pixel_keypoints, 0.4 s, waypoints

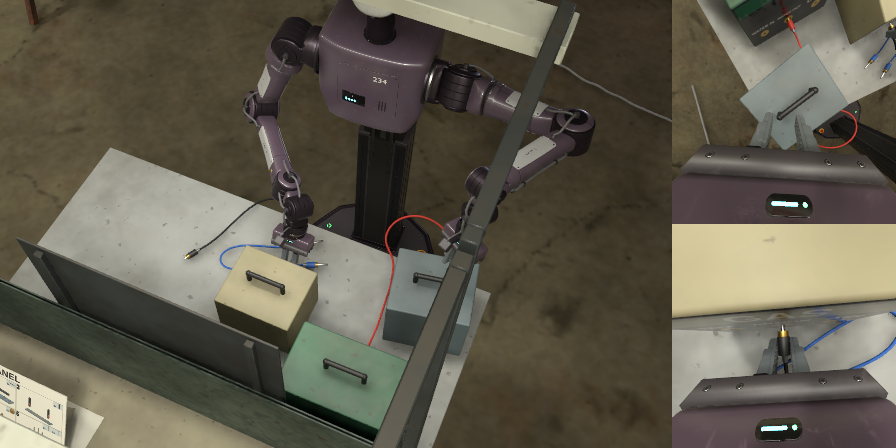R -136 120 2264, -17 79 58, -91 -35 21, 17. L 288 102 1950, -18 61 77, -56 -71 43, 32. Base. Camera 2046, 0 -53 -85

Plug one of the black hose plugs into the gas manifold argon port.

R457513499455564499448561498 L629516500 B500500500
